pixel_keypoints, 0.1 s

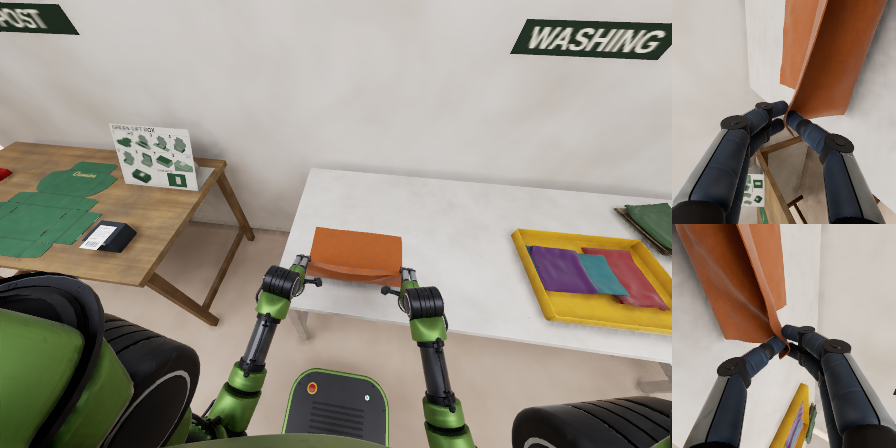R 233 170 782, 15 -37 92, 8 -92 -38, 0, tips 0 -6 146, 12 6 147, -12 6 148. L -108 131 812, 15 -36 92, -9 92 38, 0, tips 0 9 147, 12 -4 148, -12 -6 148. Base. Head 8 52. Camera 861, 0 -62 -79

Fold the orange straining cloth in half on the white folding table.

R573599507t500516492i500489495m500485493 L459575507t500483492i500513494m500514494 B500500500
